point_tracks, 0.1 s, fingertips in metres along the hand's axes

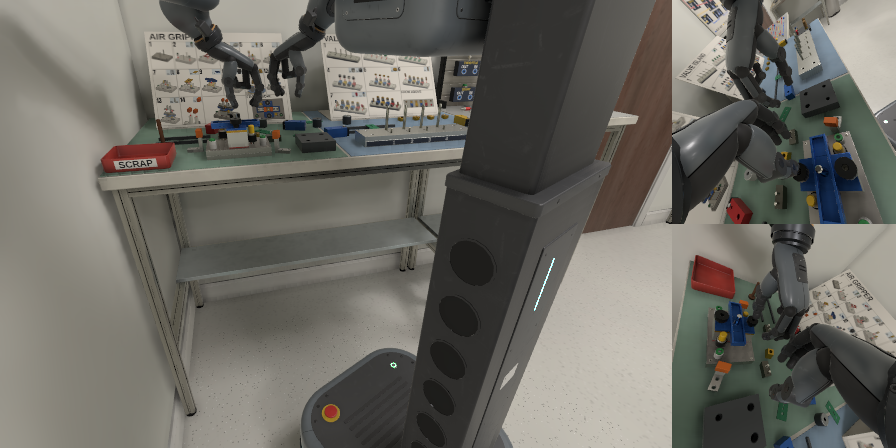R -120 -337 858, -1 88 48, -92 -20 34, 36, tips 17 20 124, 26 73 125, 6 73 125, -13 40 66. L -226 -303 842, -1 89 46, -78 28 -55, 35, tips 17 -21 124, 26 -72 125, 6 -72 125, -13 -40 67. Base. Camera 1104, 1 -88 -48
0: (284.7, 34.8, 0.801)
1: (297.3, 90.0, 0.848)
2: (277.8, 88.6, 0.867)
3 thumb: (0.017, 0.020, 0.124)
4 index: (0.026, 0.073, 0.125)
5 middle: (0.006, 0.073, 0.125)
6 ring: (-0.013, 0.040, 0.066)
10: (237.5, 45.4, 0.786)
11: (233.1, 101.1, 0.827)
12: (253.8, 99.3, 0.857)
13 thumb: (0.017, -0.021, 0.124)
14 index: (0.026, -0.072, 0.125)
15 middle: (0.006, -0.072, 0.125)
16 ring: (-0.013, -0.040, 0.067)
base: (0.000, 0.000, 0.000)

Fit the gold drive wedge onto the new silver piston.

0: (284.8, 34.8, 0.801)
1: (297.5, 90.0, 0.848)
2: (277.9, 88.6, 0.868)
3 thumb: (0.017, 0.021, 0.124)
5 middle: (0.006, 0.074, 0.125)
10: (240.6, 45.4, 0.806)
11: (239.5, 100.1, 0.844)
12: (253.4, 97.6, 0.881)
13 thumb: (0.017, -0.024, 0.123)
14 index: (0.026, -0.069, 0.124)
15 middle: (0.006, -0.071, 0.124)
